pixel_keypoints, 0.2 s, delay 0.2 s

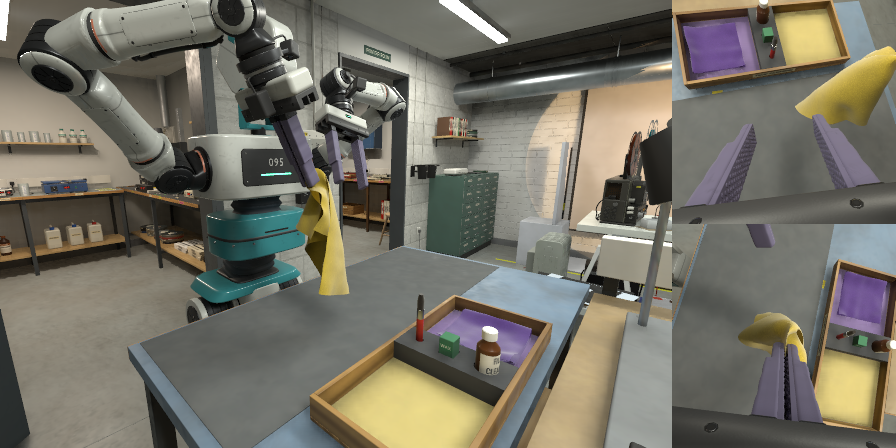R -47 -80 564, 33 82 47, 77 5 -63, 2. L 34 -97 721, 14 95 -28, -75 -9 -66, 64. Base. Camera 364, -1 -98 -20

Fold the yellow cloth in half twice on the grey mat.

R448317520463425496475423492 L520369524509430526530446535 B500500500
